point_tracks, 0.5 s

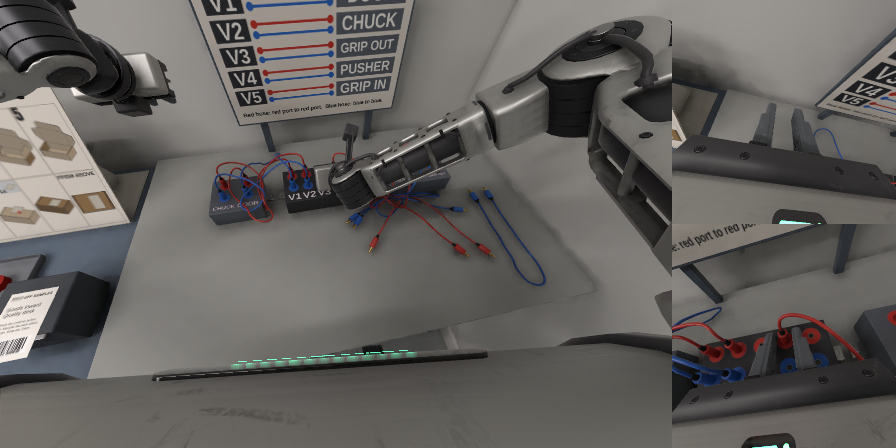R -5 -142 565, -17 -39 91, 98 -17 11, 23. L -330 -237 420, -18 -28 94, 97 -20 12, 23. Base. Head -3 57. Camera 464, 0 -54 -84
0: (342.6, 175.7, 0.456)
1: (324.8, 167.7, 0.562)
2: (341.4, 165.3, 0.567)
10: (109.2, 74.1, 0.307)
11: (170.9, 95.0, 0.423)
12: (146.6, 97.9, 0.417)
base: (0.000, 0.000, 0.000)
head: (-0.059, 1.001)

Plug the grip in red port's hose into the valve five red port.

0: (350.0, 177.1, 0.383)
1: (329.8, 171.3, 0.493)
2: (348.9, 169.1, 0.497)
head: (-0.057, 0.998)
